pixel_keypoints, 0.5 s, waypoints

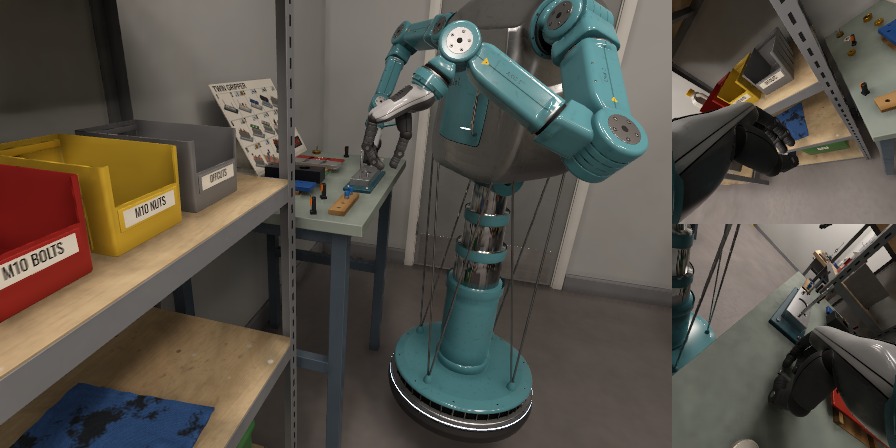R 123 -196 1459, -3 93 37, -35 34 -87, 8, tips 18 31 106, 18 63 108, 6 44 74. L 93 -115 770, -3 92 39, 99 -4 16, 12, tips 15 -34 124, 24 -60 125, 6 -60 125. Base. Camera 1210, 3 -93 -37

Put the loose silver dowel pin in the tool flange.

R536364501536414504533418498t500500500i500500500m500500500 L554303500557405499542405501t500500500i500500500m500500501 B500500500
